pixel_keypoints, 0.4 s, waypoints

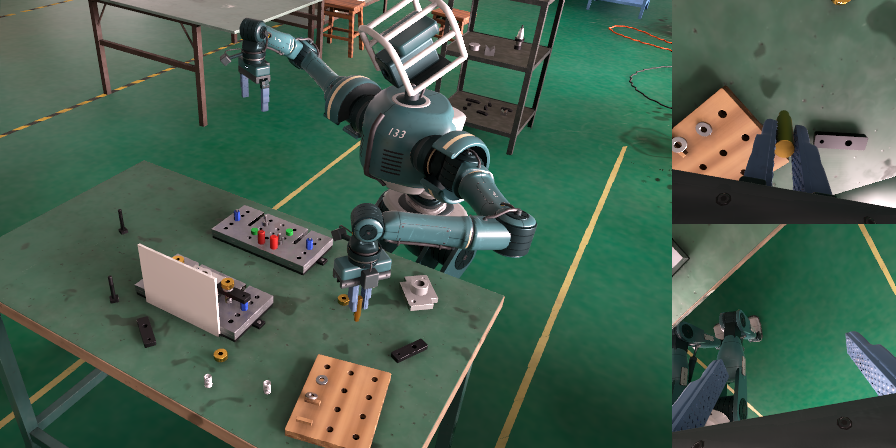R -244 -372 1835, -5 83 56, -57 -49 66, 110. L 48 170 1307, -6 83 56, 92 -17 36, 15. Base. Camera 1003, 5 -83 -56

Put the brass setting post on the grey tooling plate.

R417256500 L528547502527612500519616504
